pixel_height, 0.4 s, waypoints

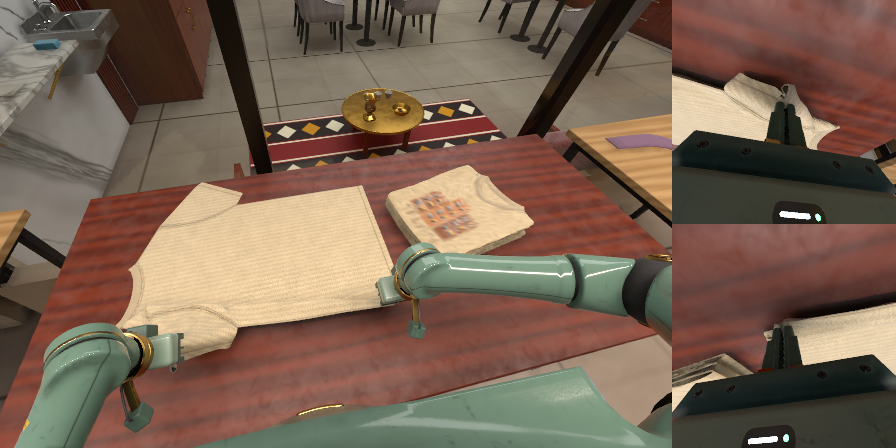R 136 616 268, -4 98 21, -98 0 -21, 3. L -316 577 140, -6 95 29, -98 0 -21, 3. Base. Head -10 52. Camera 676, 0 79 62, 100 0 0

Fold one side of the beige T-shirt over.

R397309049508500502499 L171389076503500501499 B500500500 E501500
